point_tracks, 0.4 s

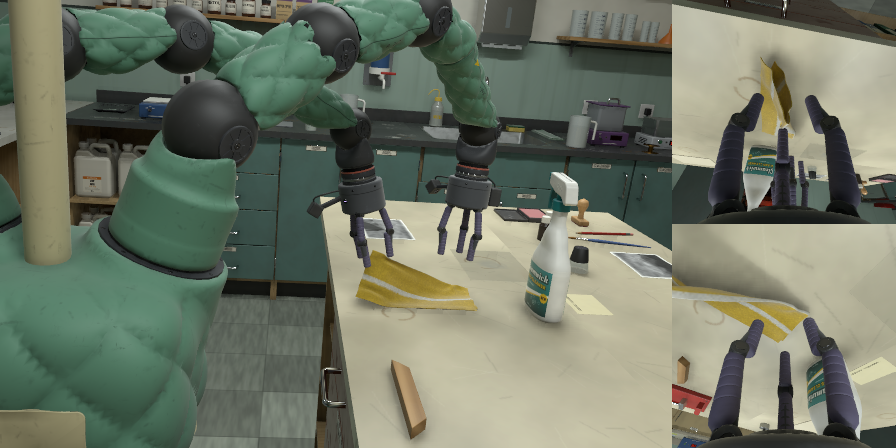R 242 52 1290, -14 97 20, 34 -14 93, 53. L 69 59 1240, 17 95 26, -63 -9 77, 55. Camera 498, 7 -95 -29
0: (467.4, 190.3, 1.266)
1: (453.3, 252.7, 1.256)
2: (459.4, 246.2, 1.324)
10: (360.8, 193.4, 1.209)
11: (358.3, 251.2, 1.269)
12: (384.6, 256.4, 1.211)

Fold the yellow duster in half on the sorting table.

0: (469.1, 188.7, 1.260)
1: (453.8, 251.5, 1.251)
2: (460.4, 243.9, 1.323)
10: (361.8, 191.7, 1.202)
11: (358.1, 249.3, 1.264)
12: (384.7, 255.3, 1.207)
